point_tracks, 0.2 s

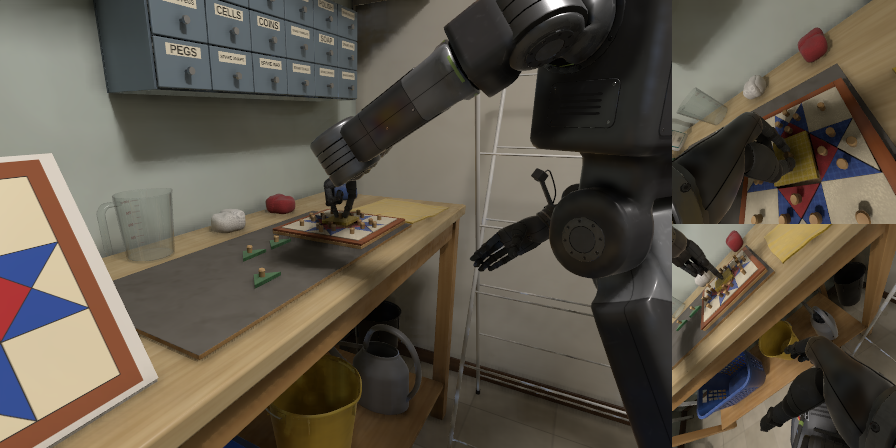R 359 73 913, -71 58 -40, -36 20 91, 96, tips 15 -12 123, 21 106 124, 4 106 125, -13 107 122, -28 104 102. L 13 -30 1068, 1 97 26, 96 6 -28, 1, tips 16 -35 125, 16 -58 126, 6 -44 68, -10 -41 61, -21 -40 55. Base. Camera 305, -1 -97 -26
0: (519.7, 224.6, 0.962)
1: (511.6, 251.9, 0.860)
2: (475.0, 258.2, 0.966)
3: (0.015, -0.012, 0.123)
4: (0.021, 0.106, 0.124)
5: (0.004, 0.106, 0.125)
6: (-0.013, 0.107, 0.122)
7: (-0.028, 0.104, 0.102)
10: (339.2, 166.8, 1.037)
11: (343.5, 212.1, 1.065)
12: (335.9, 211.6, 1.071)
13: (0.016, -0.035, 0.125)
14: (0.016, -0.058, 0.126)
15: (0.006, -0.044, 0.068)
16: (-0.010, -0.041, 0.061)
17: (-0.021, -0.040, 0.055)
base: (0.000, 0.000, 0.000)

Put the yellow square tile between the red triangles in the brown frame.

10: (339.2, 166.7, 1.037)
11: (343.4, 212.0, 1.065)
12: (336.2, 211.6, 1.071)
13: (0.017, -0.041, 0.124)
14: (0.016, -0.053, 0.124)
15: (0.006, -0.044, 0.069)
16: (-0.010, -0.041, 0.062)
